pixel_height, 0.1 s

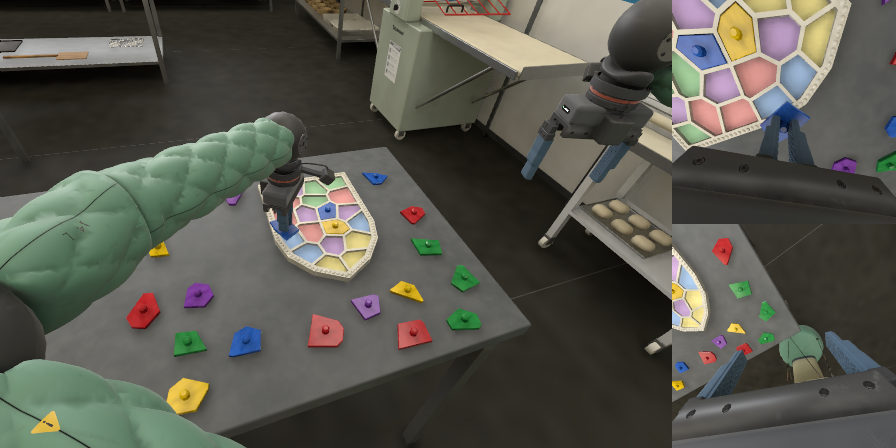R 402 308 472, 0 100 0, 100 0 3, 110. L -69 532 547, 0 100 0, -25 0 -97, 13. Base. Camera 615, 5 69 72, 100 -8 0

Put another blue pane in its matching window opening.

R563171307 L289221068500517500496 B500500500
